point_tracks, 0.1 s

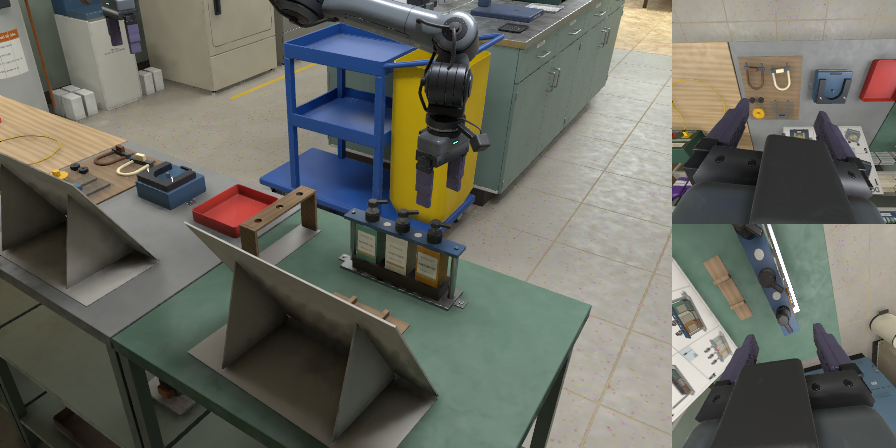R 194 -61 1121, 1 85 53, 72 -37 58, 80. L -557 -475 1576, 1 85 53, 69 38 -62, 94. Base. Camera 782, -1 -85 -53
0: (443.4, 131.0, 1.057)
1: (421.1, 199.6, 1.092)
2: (454.2, 181.6, 1.150)
10: (115.5, -4.1, 1.513)
11: (135.0, 47.8, 1.541)
12: (114.9, 39.5, 1.612)
base: (0.000, 0.000, 0.000)

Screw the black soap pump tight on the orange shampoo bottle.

done
